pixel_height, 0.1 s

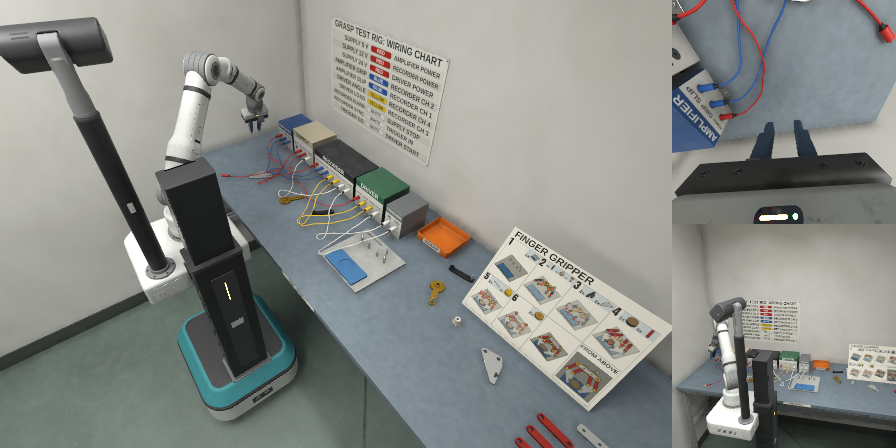R -377 858 1584, -17 94 29, -85 1 -52, 28. Base. Camera 1015, 0 68 73, 100 -1 0

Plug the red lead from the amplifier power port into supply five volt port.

R251129160499469500500
